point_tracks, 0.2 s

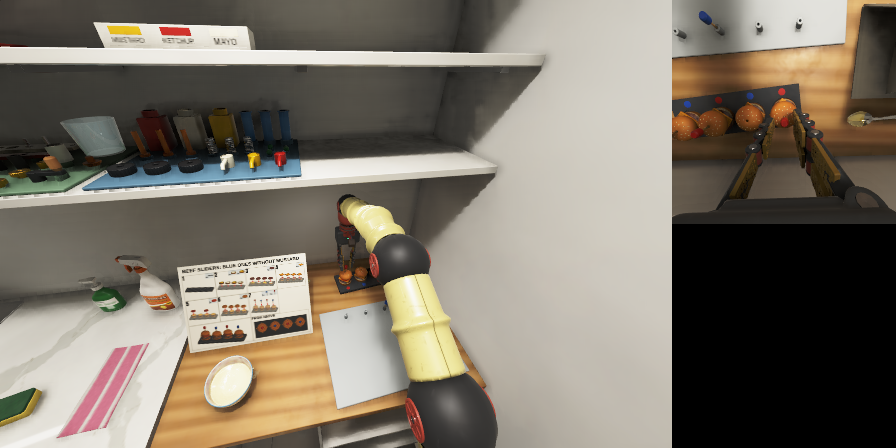R 44 169 959, -1 86 52, -98 10 -17, 30. Base. Camera 807, 0 -82 -57
0: (346.1, 239.7, 0.897)
1: (350.9, 261.8, 0.964)
2: (339.5, 263.3, 0.955)
base: (0.000, 0.000, 0.000)

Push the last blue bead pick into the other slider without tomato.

0: (348.6, 237.5, 0.878)
1: (353.3, 260.2, 0.945)
2: (341.6, 261.7, 0.936)
